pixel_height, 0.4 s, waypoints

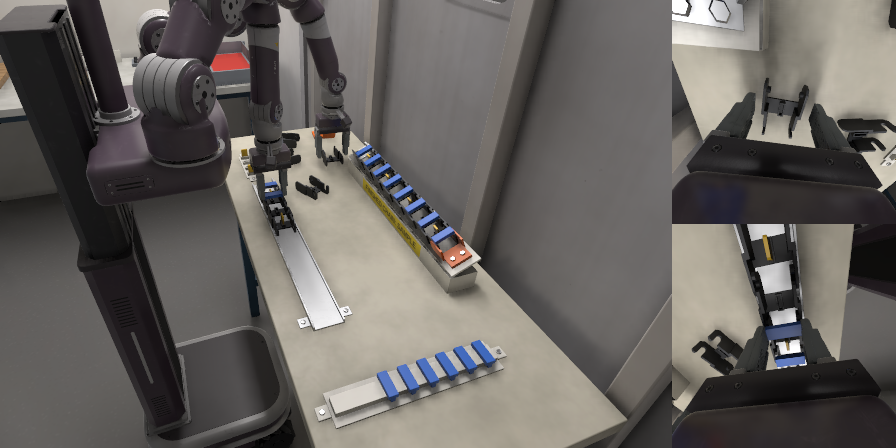R -156 604 968, 0 100 0, -94 0 -35, 47. L -2 621 1237, 0 100 0, -96 0 -29, 76. Base. Camera 658, 1 59 81, 100 -2 0

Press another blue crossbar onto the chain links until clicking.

R272192047500500500490 L331151037 B500500500
